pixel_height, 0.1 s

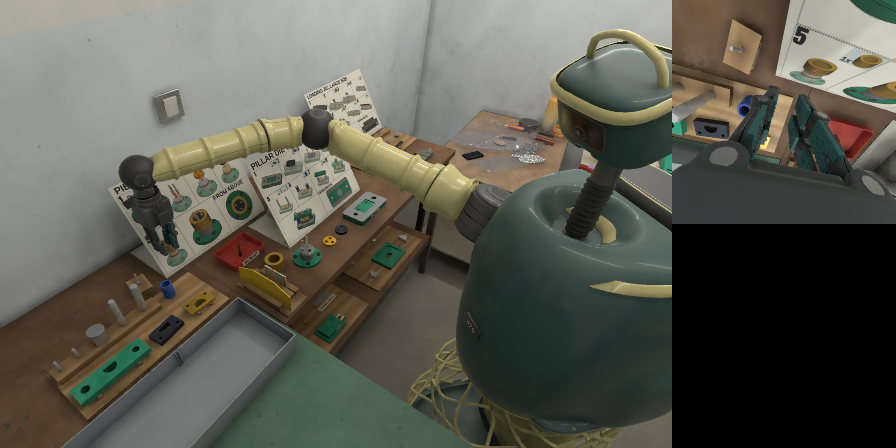R -474 731 807, 0 100 0, 58 0 82, 24. Base. Camera 866, 0 63 78, 100 0 0

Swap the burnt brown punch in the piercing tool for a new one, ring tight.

R156247134500500500500 B500500500
